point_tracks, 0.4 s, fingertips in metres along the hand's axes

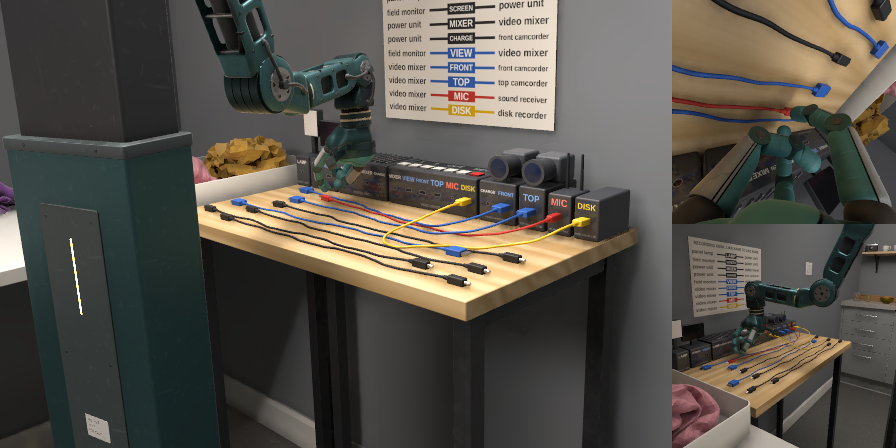R -2 -74 1520, -29 69 67, -50 -70 51, 26, tips 0 29 105, 15 9 153, -15 9 152. Base. Camera 355, -5 -97 -26
0: (351.8, 140.9, 1.440)
1: (339.6, 193.9, 1.508)
2: (328.2, 178.5, 1.531)
3 thumb: (0.000, 0.029, 0.105)
4 index: (0.015, 0.009, 0.153)
5 middle: (-0.015, 0.009, 0.152)
base: (0.000, 0.000, 0.000)

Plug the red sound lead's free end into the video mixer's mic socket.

0: (351.8, 143.2, 1.441)
1: (339.7, 196.1, 1.509)
2: (328.2, 180.4, 1.533)
3 thumb: (0.000, 0.029, 0.106)
